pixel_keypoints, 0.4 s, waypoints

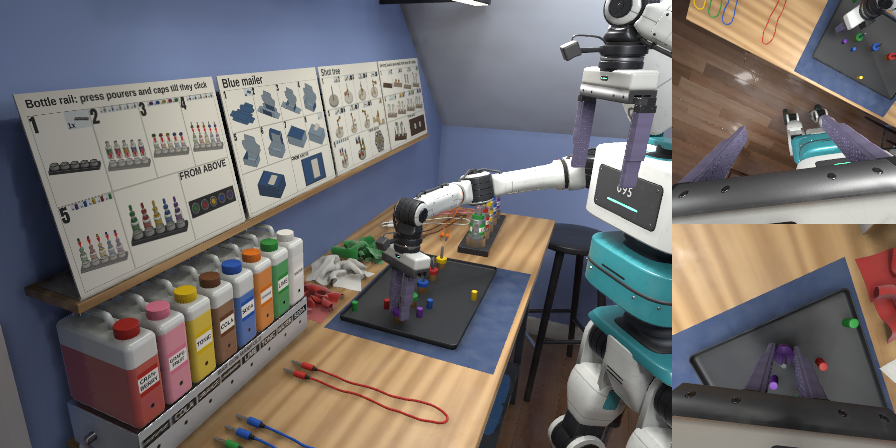R 156 218 1267, -8 95 29, -51 -29 81, 30. L 456 -93 876, 0 94 34, -12 -34 93, 128. Base. Camera 1548, 0 -94 -34

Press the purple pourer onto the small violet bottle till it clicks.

R568543491567615494557605488 B500500500
